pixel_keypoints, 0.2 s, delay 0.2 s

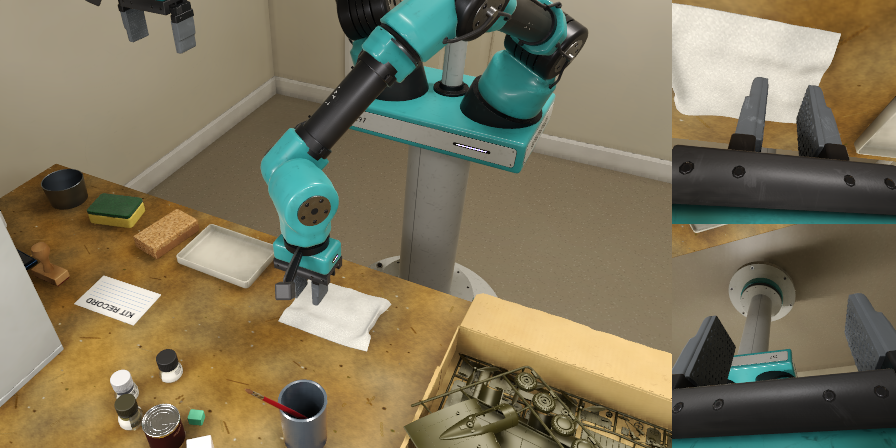R -289 -309 952, 1 78 63, -87 -30 39, 94. L -43 107 945, 2 78 63, -90 -27 36, 27. Camera 729, -1 -78 -63

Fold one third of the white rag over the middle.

R310122500 L527502484513581485540594485
